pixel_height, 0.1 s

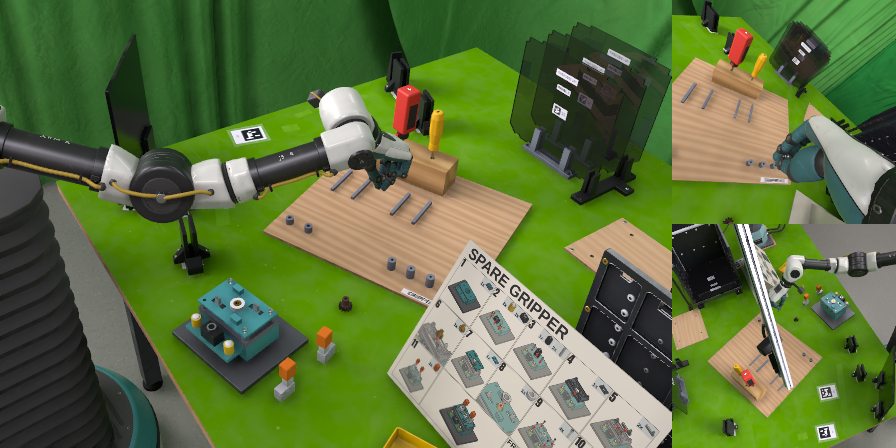R 108 837 1084, 1 100 1, 80 -1 60, 0, tips 15 44 123, 23 49 125, 6 49 125, -10 41 60, -22 40 54. Base. Camera 1088, 2 66 75, 100 -3 0

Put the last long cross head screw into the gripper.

R380172274500500500500t501502500i500498499m501499499r500500501l500500500 B500500500
